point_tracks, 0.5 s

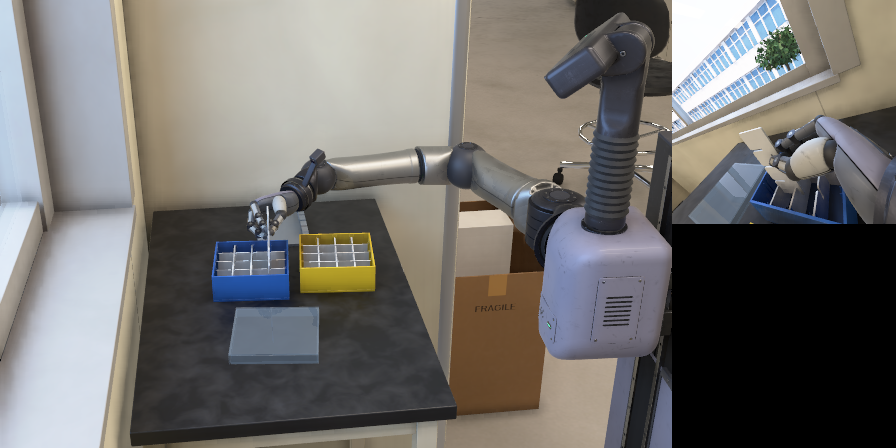R -121 11 1657, 6 62 -78, -100 3 -5, 0, tips 12 33 104, 19 42 105, 4 43 104, -8 35 47. Base. Camera 845, 0 -90 -44
0: (266.1, 188.8, 1.750)
1: (271.9, 229.3, 1.657)
2: (260.5, 229.6, 1.656)
3: (0.012, 0.033, 0.104)
4: (0.019, 0.042, 0.105)
5: (0.004, 0.043, 0.104)
6: (-0.008, 0.035, 0.047)
base: (0.000, 0.000, 0.000)

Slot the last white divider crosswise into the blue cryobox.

0: (265.3, 162.9, 1.719)
1: (271.3, 211.1, 1.639)
2: (259.8, 211.3, 1.638)
3: (0.016, 0.059, 0.090)
4: (0.016, 0.026, 0.097)
5: (0.004, 0.032, 0.097)
